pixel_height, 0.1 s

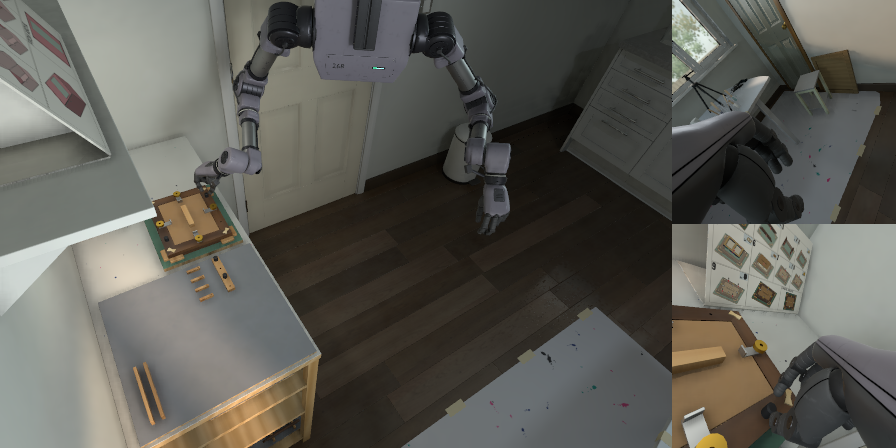R -387 1067 1119, -12 99 4, -88 -13 46, 6, tips 13 31 124, 22 62 125, 5 43 68, -11 40 61, -27 38 55. L 533 940 895, -1 100 -1, -4 1 100, 34, tips 15 -23 124, 23 -71 125, 5 -71 125, -11 -40 66, -27 -38 60. Base. Camera 1142, 6 73 68, 100 -8 0

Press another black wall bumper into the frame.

R205189074500500500502t501498501i500501500m500501505r500500504l500500503 L480224202500500500501t500500500i500500500m500500499r500500500l500500499 B500500500
